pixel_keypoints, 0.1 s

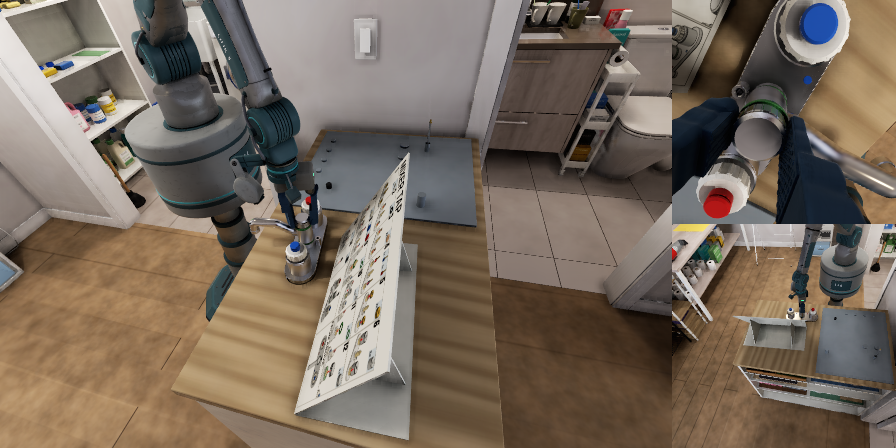R -97 -9 761, 7 71 70, -100 9 1, 35. Base. Camera 615, -8 -71 -70

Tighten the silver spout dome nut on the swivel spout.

R449431502468492499449491505 B500500500
